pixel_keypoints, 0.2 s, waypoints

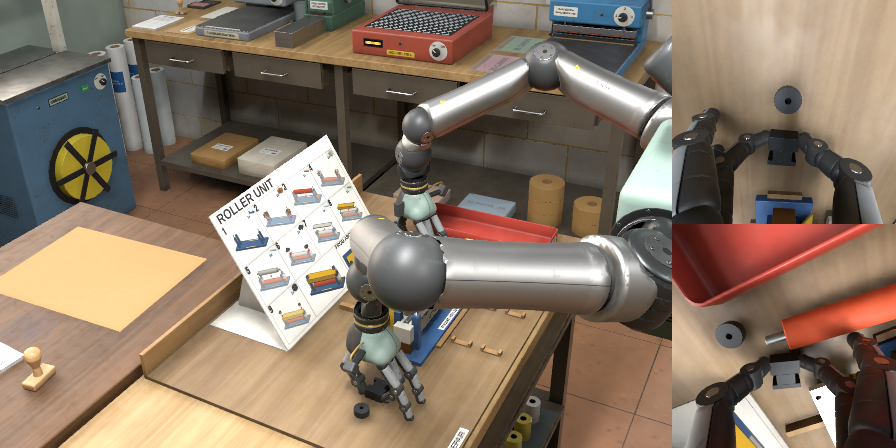R 182 52 1798, 7 88 47, 64 32 -69, 27, tips 0 -23 144, 23 77 145, 0 22 146, -23 89 139. L 67 293 1384, 6 87 49, -86 -21 47, 27, tips 0 23 144, 23 -78 145, 0 -22 146, -23 -78 145. Base. Camera 1825, -5 -87 -49

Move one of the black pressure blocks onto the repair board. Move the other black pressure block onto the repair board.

R577464500572528499583537503t500499500i500500500m500500500r500500500 L535665500528742498546751502t500501500i500500500m500500500r500500500 B500500500
